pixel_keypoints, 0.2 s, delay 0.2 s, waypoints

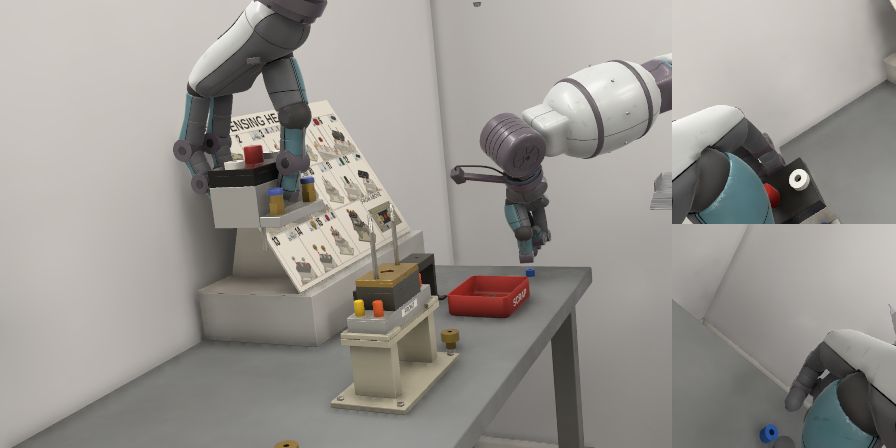R 352 64 1490, 19 97 15, 39 -22 89, 15, tips 24 33 133, 26 83 135, 9 54 93. L -76 -40 796, 11 98 19, 88 -1 -47, 44, tips 21 -25 153, 29 -89 154, 6 -90 154. Camera 404, -11 -98 -18

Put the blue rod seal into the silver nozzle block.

R684456500693558498696549502t500500500i500501499m500500500 L403242499441431503399434495t501474494i500517496m500509497
